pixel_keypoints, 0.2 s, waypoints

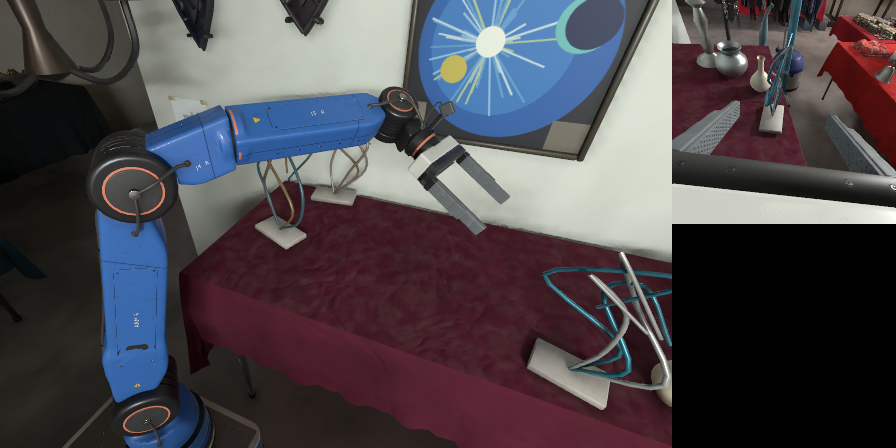R 299 -26 643, 67 73 -17, -64 44 -63, 128. Camera 684, 1 -81 -58

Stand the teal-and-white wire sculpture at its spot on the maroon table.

R610432513667472511641522513
